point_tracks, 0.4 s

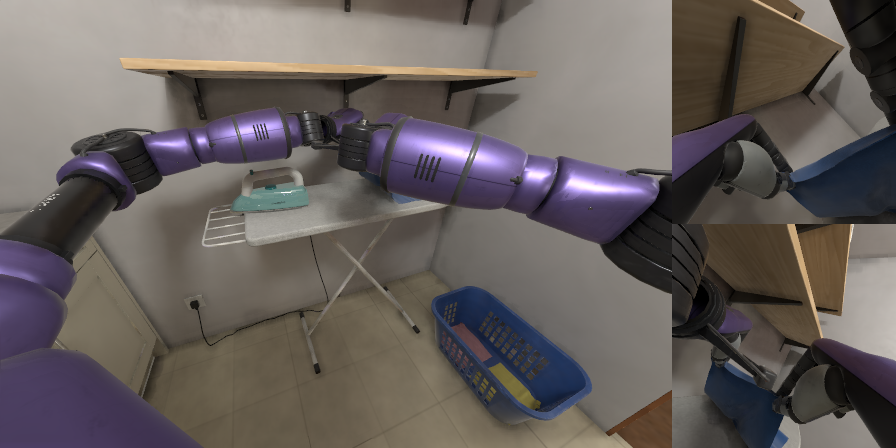R 181 -222 767, 28 26 92, 49 -86 10, 0, tips 25 70 218, 29 92 220, 11 79 110, -18 75 98, -39 73 89. L 99 -330 962, 34 29 89, -39 91 -15, 0, tips 25 -69 219, 29 -92 220, 11 -79 110, -18 -75 98, -39 -73 89. Camera 1257, -1 -86 -51
0: (385.7, 136.5, 0.656)
1: (386.6, 160.7, 0.766)
2: (389.4, 155.8, 0.768)
3: (0.025, 0.070, 0.218)
4: (0.029, 0.092, 0.220)
5: (0.011, 0.079, 0.110)
6: (-0.018, 0.075, 0.098)
7: (-0.039, 0.073, 0.089)
10: (350.2, 127.3, 0.855)
11: (357.2, 148.1, 0.961)
12: (359.0, 144.1, 0.964)
13: (0.025, -0.069, 0.219)
14: (0.029, -0.092, 0.220)
15: (0.011, -0.079, 0.110)
16: (-0.018, -0.075, 0.098)
17: (-0.039, -0.073, 0.089)

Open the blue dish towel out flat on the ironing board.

0: (373.9, 148.6, 0.663)
1: (374.7, 173.2, 0.771)
2: (377.6, 168.7, 0.774)
3: (0.029, 0.103, 0.206)
4: (0.035, 0.059, 0.207)
6: (-0.017, 0.075, 0.098)
7: (-0.038, 0.073, 0.089)
10: (340.1, 133.1, 0.871)
11: (347.0, 157.4, 0.966)
12: (349.5, 154.1, 0.971)
13: (0.030, -0.104, 0.206)
14: (0.035, -0.059, 0.207)
15: (0.012, -0.079, 0.109)
17: (-0.038, -0.073, 0.089)
